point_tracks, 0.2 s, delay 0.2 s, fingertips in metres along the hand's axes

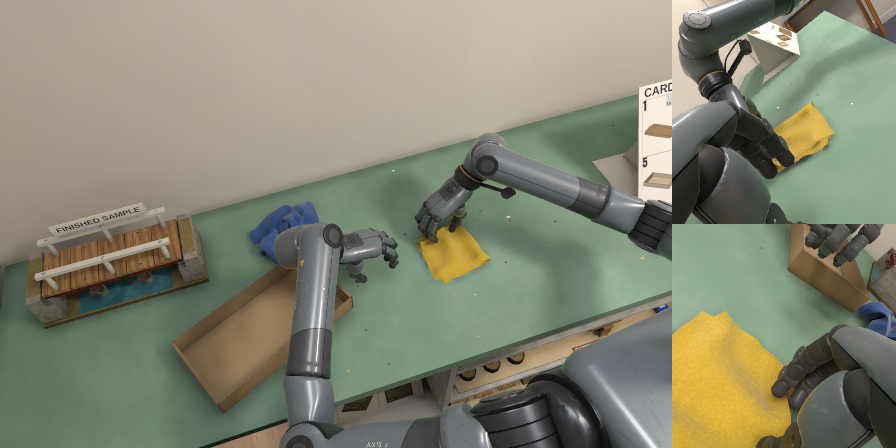R 250 17 1259, 7 63 78, -91 36 -21, 34, tips 17 21 124, 26 72 125, 6 72 125, -15 72 121. L 84 94 1123, 29 50 81, -84 55 -4, 50, tips 17 -13 124, 27 -80 125, 6 -80 124, -16 -80 121. Camera 1027, -7 -63 -77
0: (446.5, 196.2, 1.166)
1: (451.6, 226.0, 1.265)
2: (431.5, 234.5, 1.253)
3 thumb: (0.017, 0.021, 0.124)
4 index: (0.026, 0.072, 0.125)
5 middle: (0.006, 0.072, 0.125)
6 ring: (-0.015, 0.072, 0.121)
10: (360.6, 240.4, 1.025)
11: (361.2, 277.1, 1.122)
12: (389.3, 258.6, 1.124)
13 thumb: (0.017, -0.013, 0.124)
14 index: (0.027, -0.080, 0.125)
15 middle: (0.006, -0.080, 0.124)
16 ring: (-0.016, -0.080, 0.121)

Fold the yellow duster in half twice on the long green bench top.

0: (446.2, 199.6, 1.175)
1: (451.3, 229.0, 1.274)
2: (431.4, 237.4, 1.262)
4 index: (0.025, 0.072, 0.125)
10: (360.6, 240.5, 1.025)
11: (361.3, 277.1, 1.121)
12: (389.4, 258.6, 1.124)
13 thumb: (0.017, -0.013, 0.123)
16 ring: (-0.015, -0.080, 0.121)
